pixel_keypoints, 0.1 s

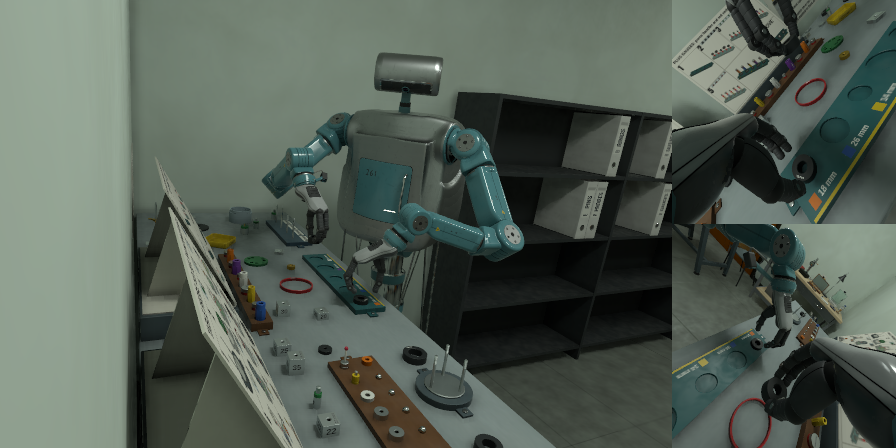R -60 32 1247, -10 96 26, 48 28 -83, 28, tips 15 23 124, 24 67 125, 7 66 125. L 73 164 1168, -10 96 26, 98 5 17, 43, tips 15 -16 125, 24 -75 126, 7 -73 125. Base. Camera 514, 10 -96 -26

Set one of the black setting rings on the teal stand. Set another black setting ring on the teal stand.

R494458519487518514493523525t502517496i499491497m500492497 L541511482552578486518577479t500515500i500484500m500482500 B500500500
